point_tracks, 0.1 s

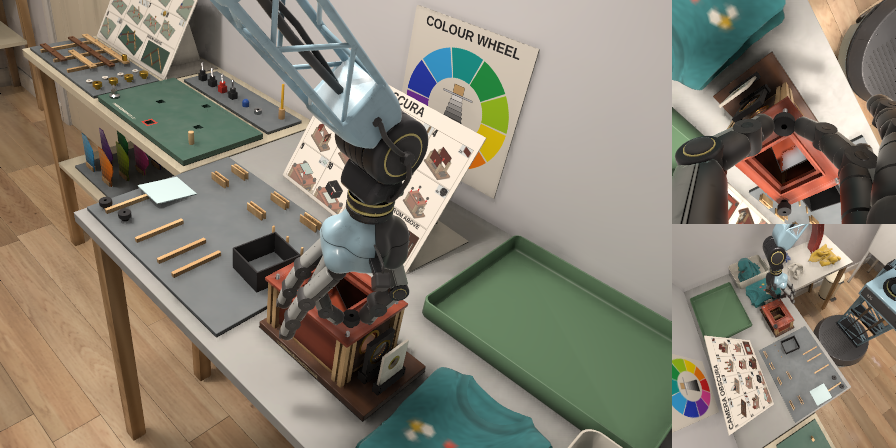R 23 125 857, -10 80 59, -99 -1 -15, 20, tips 0 -23 175, 30 94 176, 0 21 178, -30 95 176. Camera 768, 10 -80 -59
0: (361.9, 244.7, 0.787)
1: (364.9, 310.4, 0.860)
2: (337.2, 310.7, 0.854)
3: (0.000, -0.023, 0.175)
4: (0.030, 0.094, 0.176)
5: (0.000, 0.021, 0.178)
6: (-0.030, 0.095, 0.176)

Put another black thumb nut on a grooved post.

0: (361.7, 246.0, 0.788)
1: (359.9, 311.6, 0.860)
2: (342.2, 311.8, 0.856)
3: (0.000, -0.015, 0.173)
5: (0.000, 0.007, 0.173)
